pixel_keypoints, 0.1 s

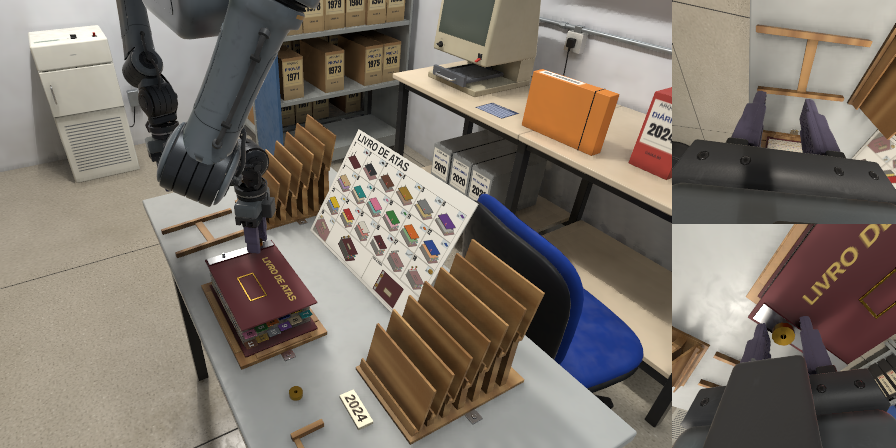R -179 40 1117, 0 83 56, -19 55 -81, 38. L -397 -102 1229, 7 89 45, 88 -27 40, 41. Base. Camera 773, 0 -82 -57

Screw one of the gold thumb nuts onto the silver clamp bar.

R416457500425512503417537498 L331369500 B500500500
